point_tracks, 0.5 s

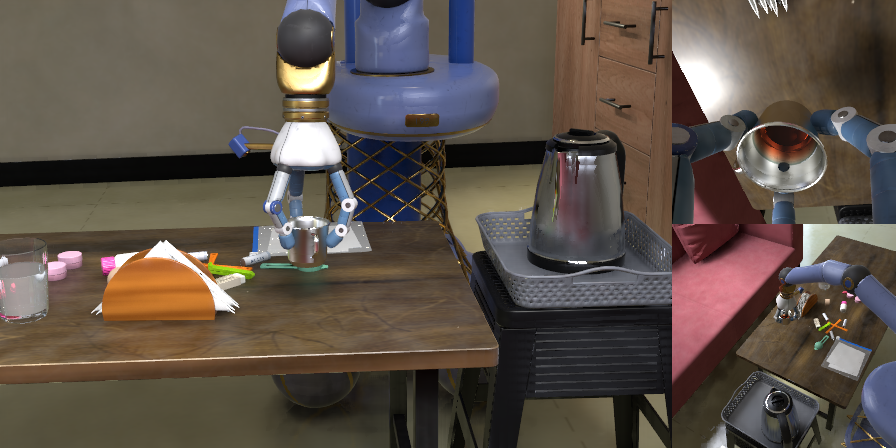R -39 15 1233, 0 99 17, 69 -12 72, 48, tips 0 -31 146, 27 16 146, -29 17 146. Camera 464, -2 -96 -28
0: (304.9, 142.3, 1.213)
1: (286.0, 237.8, 1.208)
2: (323.1, 231.2, 1.257)
3: (0.000, -0.031, 0.146)
4: (0.027, 0.016, 0.146)
5: (-0.029, 0.017, 0.146)

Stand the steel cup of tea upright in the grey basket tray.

0: (330.7, 137.9, 1.219)
1: (316.5, 232.3, 1.220)
2: (344.0, 227.1, 1.259)
3: (0.000, -0.016, 0.141)
4: (0.010, 0.006, 0.138)
5: (-0.010, 0.004, 0.138)
